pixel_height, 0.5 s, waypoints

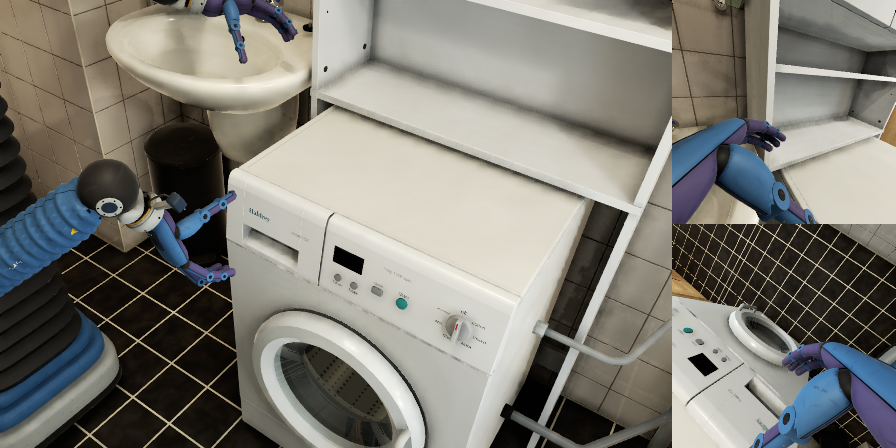R -155 696 824, 71 31 63, -6 92 -38, 116, tips 15 -27 139, 23 111 142, 6 111 142, -11 112 137. L -118 516 1220, 64 63 -44, -65 13 -75, 116, tips 15 27 139, 23 -111 142, 6 -111 142, -11 -111 137. Camera 844, 3 63 78, 100 -5 0

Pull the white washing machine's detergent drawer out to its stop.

R255232108529503508500i500500500m500500500r500500500 L266044329500500500500
